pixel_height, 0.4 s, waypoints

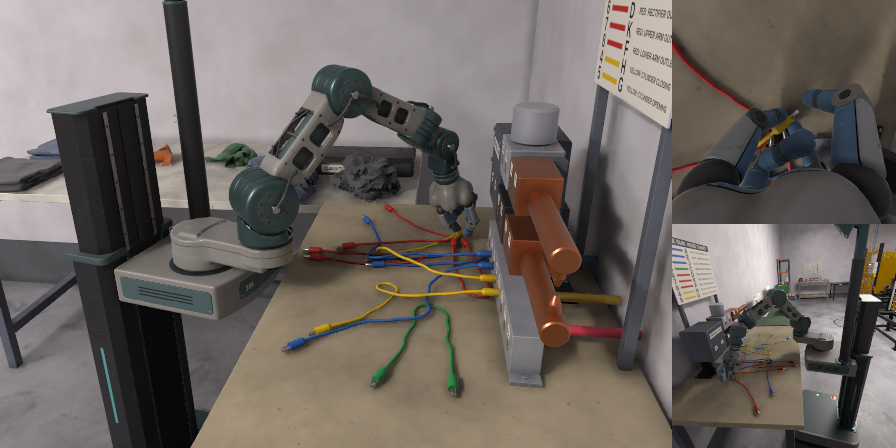R 300 572 1353, 29 92 26, 68 0 -74, 9, tips 0 -7 160, 45 0 157, 0 21 161, 23 0 98. Base. Camera 601, -1 38 93, 100 2 0

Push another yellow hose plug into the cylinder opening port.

R444219042489453507499t500494497i501500500m500491496r500500501 B500500500
